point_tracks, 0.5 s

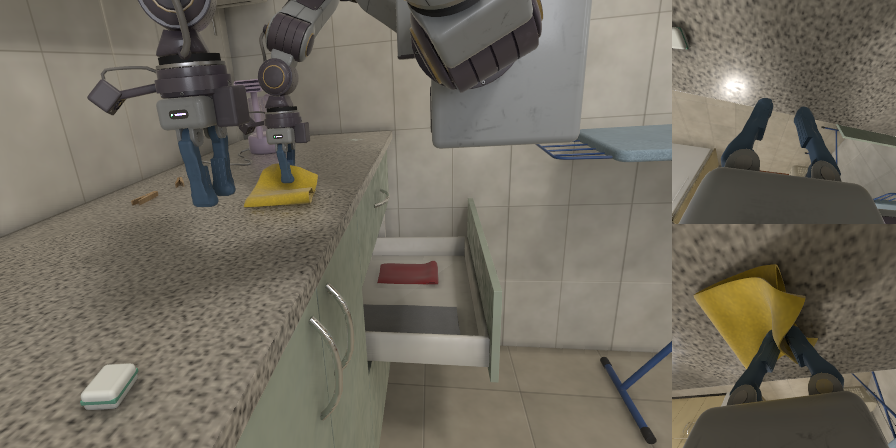R -90 -92 829, 7 96 27, 20 -28 94, 2. L -126 -38 446, 9 94 33, 21 -34 92, 25. Base. Camera 1115, -9 -94 -33
0: (281.1, 109.9, 0.796)
1: (285.9, 175.8, 0.818)
2: (289.5, 173.7, 0.839)
10: (189.8, 62.3, 0.406)
11: (222.4, 180.9, 0.467)
12: (201.8, 192.4, 0.425)
base: (0.000, 0.000, 0.000)

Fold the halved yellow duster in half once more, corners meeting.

0: (275.7, 91.7, 0.771)
1: (276.4, 159.3, 0.769)
2: (280.2, 160.1, 0.788)
10: (189.8, 62.3, 0.406)
11: (222.4, 181.0, 0.466)
12: (201.8, 192.5, 0.425)
